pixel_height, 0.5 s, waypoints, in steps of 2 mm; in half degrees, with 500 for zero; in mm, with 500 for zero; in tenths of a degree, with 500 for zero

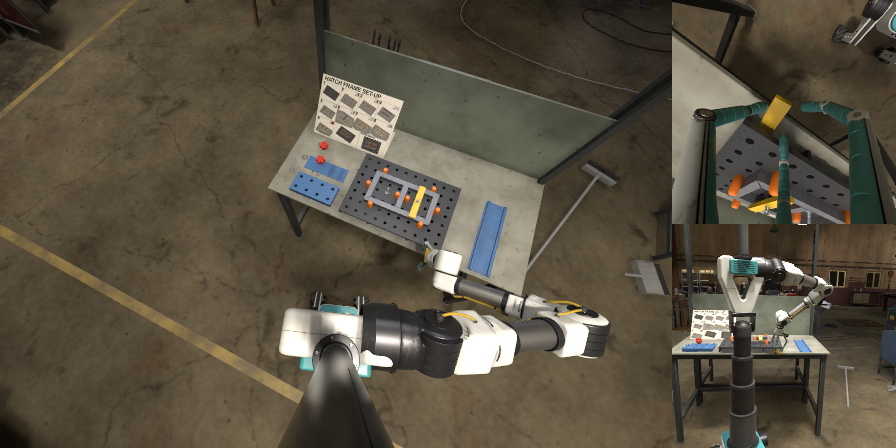R 406 1188 295, 8 95 29, -96 0 26, 59, tips 0 -36 200, 31 18 200, -31 18 200. Base. Camera 2041, -1 93 36, 100 1 0

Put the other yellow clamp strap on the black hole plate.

R424257412500500500499t500501500i500500500m500500500
